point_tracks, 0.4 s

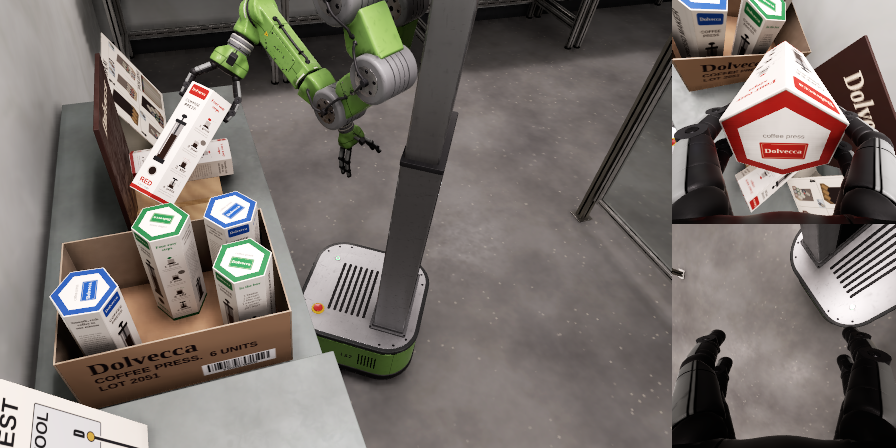R 91 -235 1899, 36 66 66, -74 63 -23, 126, tips 18 -74 147, 18 74 147, -18 74 147, -18 -74 147. L -318 -295 1265, -53 84 12, -83 -48 -28, 99, tips 18 58 148, 18 -58 147, -18 -58 147, -18 57 147. Base. Camera 1821, 5 -70 -72
0: (348.5, 134.0, 1.820)
1: (374.1, 147.5, 1.915)
2: (345.0, 171.3, 1.882)
3: (0.018, -0.074, 0.147)
4: (0.018, 0.074, 0.147)
5: (-0.018, 0.074, 0.147)
6: (-0.018, -0.074, 0.147)
10: (230.3, 60.0, 1.251)
11: (183.3, 89.3, 1.248)
12: (227.1, 116.1, 1.282)
13: (0.018, 0.058, 0.148)
14: (0.018, -0.058, 0.147)
15: (-0.018, -0.058, 0.147)
16: (-0.018, 0.057, 0.147)
base: (0.000, 0.000, 0.000)

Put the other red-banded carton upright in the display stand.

10: (261.7, 101.7, 1.371)
11: (215.6, 119.8, 1.366)
12: (243.2, 146.5, 1.355)
13: (0.018, 0.034, 0.149)
14: (0.018, -0.018, 0.145)
15: (-0.018, -0.017, 0.144)
16: (-0.018, 0.018, 0.145)
